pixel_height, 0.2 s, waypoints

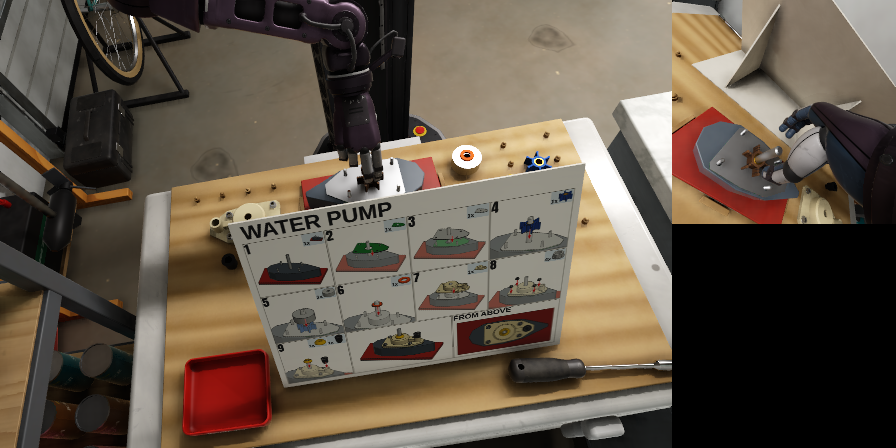R -14 593 419, 0 100 0, 14 0 -99, 51, tips 13 7 104, 20 72 106, 5 71 105, -9 34 55, -18 33 50. Base. Camera 737, -10 88 46, 99 11 0

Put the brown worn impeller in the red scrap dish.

R369170112500500500493t500503500i500497500m500497500r500500500l500500500 B500500500
